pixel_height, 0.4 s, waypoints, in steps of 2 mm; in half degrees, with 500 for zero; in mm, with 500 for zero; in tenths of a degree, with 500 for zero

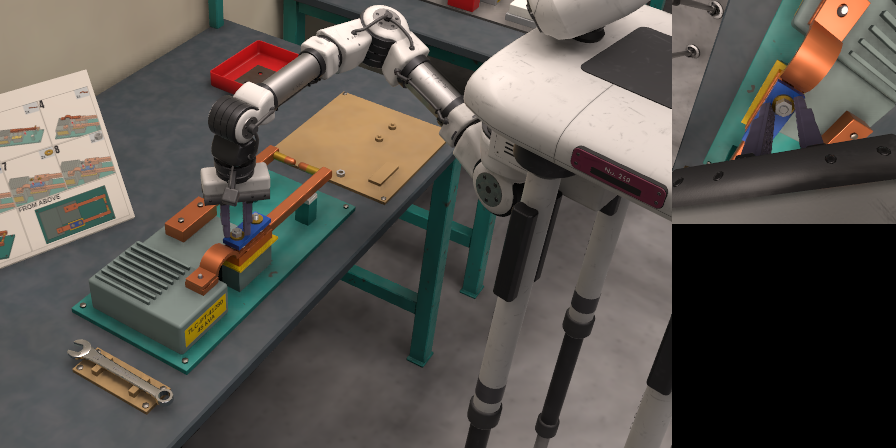R -126 1054 1269, 0 100 -1, -97 0 -23, 24. Base. Camera 2044, 3 63 77, 100 -5 0

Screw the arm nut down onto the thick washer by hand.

R236227495500533500476 B500500500
